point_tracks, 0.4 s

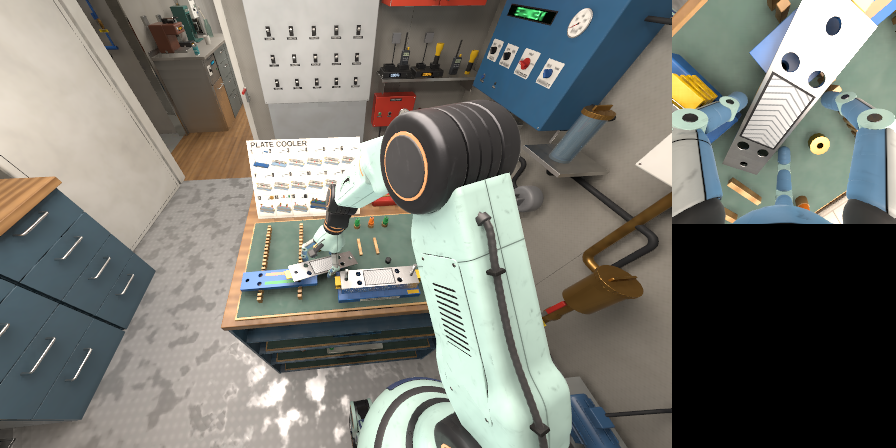R -43 121 732, -24 73 64, -45 -67 59, 92, tips 0 -54 146, 47 27 146, -47 27 147. Base. Head -5 49. Camera 680, 0 -66 -75
0: (330.0, 234.4, 0.656)
1: (329.4, 273.8, 0.699)
2: (315.0, 247.5, 0.766)
3: (0.000, -0.054, 0.146)
4: (0.047, 0.027, 0.146)
5: (-0.047, 0.027, 0.147)
base: (0.000, 0.000, 0.000)
head: (-0.080, 0.849)

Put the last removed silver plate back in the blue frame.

0: (329.9, 234.7, 0.656)
1: (327.9, 271.3, 0.706)
2: (316.2, 249.9, 0.760)
3: (0.000, -0.045, 0.146)
4: (0.037, 0.021, 0.146)
5: (-0.036, 0.021, 0.147)
